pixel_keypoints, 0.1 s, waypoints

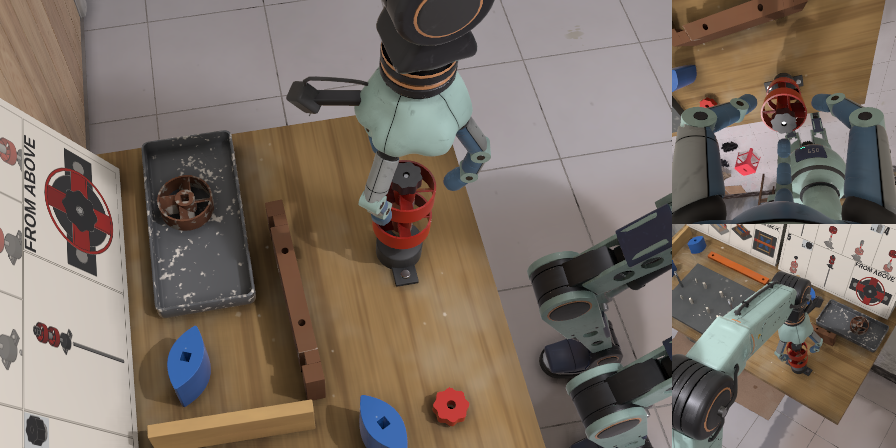R 64 -43 821, 1 51 86, 52 -74 43, 70, tips 0 -43 147, 38 22 146, -37 21 147. Base. Camera 1684, -1 -51 -86

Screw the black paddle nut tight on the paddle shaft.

R578299493544479492594370495t500499500i501500500m500500500 B500500500
